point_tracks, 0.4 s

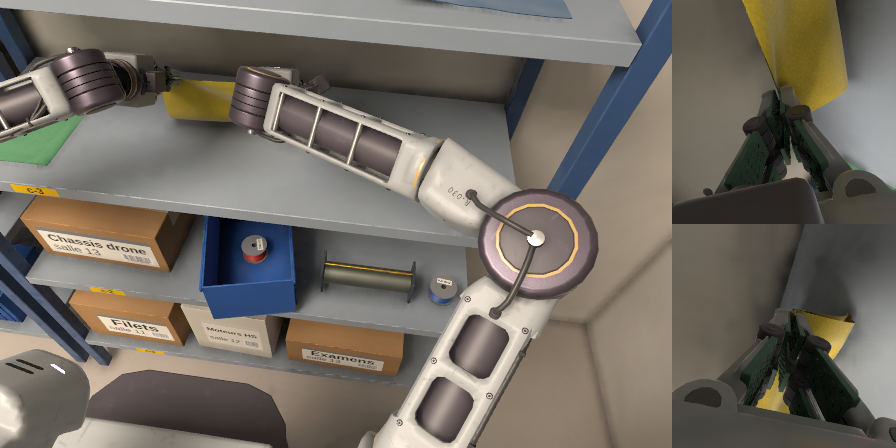R -81 -246 853, 11 -33 94, -8 94 33, 3. L -322 -274 865, 11 -33 94, -9 93 34, 3. Camera 1032, 3 -62 -78
0: (276.5, 93.7, 0.740)
1: (291.6, 83.2, 0.849)
2: (290.9, 95.9, 0.857)
10: (128.7, 78.6, 0.752)
11: (162.6, 82.4, 0.869)
12: (162.2, 69.6, 0.861)

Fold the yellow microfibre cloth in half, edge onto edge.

0: (271.0, 131.2, 0.733)
1: (286.5, 121.4, 0.846)
2: (285.9, 132.5, 0.851)
10: (121.6, 116.3, 0.746)
11: (156.6, 120.3, 0.865)
12: (156.6, 106.3, 0.858)
